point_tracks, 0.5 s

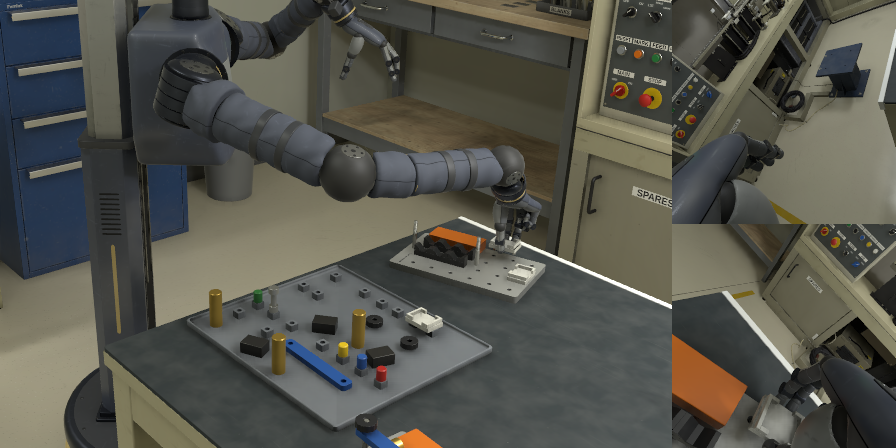R 335 36 1803, -4 91 40, 52 -33 79, 32, tips 15 23 124, 23 70 125, 6 70 125, -10 43 56, -22 42 51. L 76 -346 2133, -3 91 41, -100 -2 -4, 96, tips 15 12 123, 21 -106 124, 4 -106 125, -12 -107 122, -28 -104 102. Base. Camera 802, 3 -91 -41
0: (511.6, 184.6, 1.754)
1: (499.8, 245.8, 1.783)
2: (509.5, 236.8, 1.823)
3: (0.015, 0.023, 0.124)
4: (0.023, 0.070, 0.125)
5: (0.006, 0.070, 0.125)
6: (-0.010, 0.043, 0.056)
7: (-0.022, 0.042, 0.051)
10: (370.1, 23.1, 2.084)
11: (342.9, 74.1, 2.131)
12: (392.5, 75.3, 2.135)
13: (0.015, 0.012, 0.123)
14: (0.021, -0.106, 0.124)
15: (0.004, -0.106, 0.125)
16: (-0.012, -0.107, 0.122)
17: (-0.028, -0.104, 0.102)
base: (0.000, 0.000, 0.000)

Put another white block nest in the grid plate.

0: (511.1, 187.1, 1.756)
1: (501.1, 246.9, 1.790)
2: (508.0, 240.4, 1.819)
3: (0.017, 0.045, 0.118)
4: (0.022, 0.057, 0.122)
5: (0.005, 0.059, 0.121)
6: (-0.010, 0.044, 0.056)
10: (370.1, 23.1, 2.085)
11: (342.8, 74.0, 2.131)
12: (392.4, 75.3, 2.135)
